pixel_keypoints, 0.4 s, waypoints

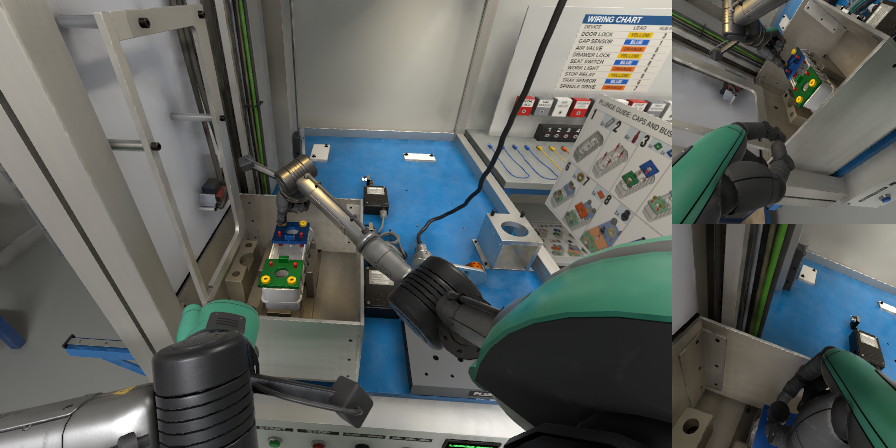R -134 -16 783, -31 73 60, 15 -59 79, 8, tips 16 31 124, 15 63 125, 7 44 72, -10 40 63, -21 40 57. L -134 172 376, -37 70 61, 4 67 -74, 0, tips 33 -78 95, 29 -110 121, 5 -40 64, -10 -37 59, -22 -38 54. Base. Head -36 36. Camera 1437, 2 -80 -60

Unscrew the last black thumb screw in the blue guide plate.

R442424503447492507444485496t501516495i502485496m500500495r500500495l500500497 L407632501387723501391698501t500500500i501501500m500500500r500500501l500500500 B500500500
